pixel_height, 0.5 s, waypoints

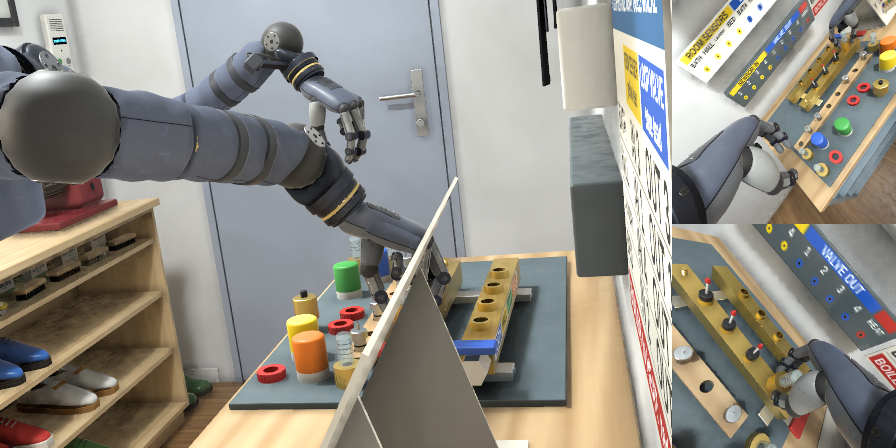R 40 312 952, 0 100 0, 100 0 5, 24, tips 15 28 124, 24 67 125, 6 67 125, -10 43 56, -22 42 51. L -18 185 1404, 0 100 0, -80 0 61, 31, tips 15 -23 124, 24 -70 125, 7 -70 125, -10 -40 66, -21 -39 60. Base. Camera 399, -3 21 98, 99 14 0

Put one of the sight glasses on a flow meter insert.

R406310079500555499485t501515496i499493498m500492498r500500500l501500501 L339154214500500500499t500500500i500500500r500500500l500500500 B500500500
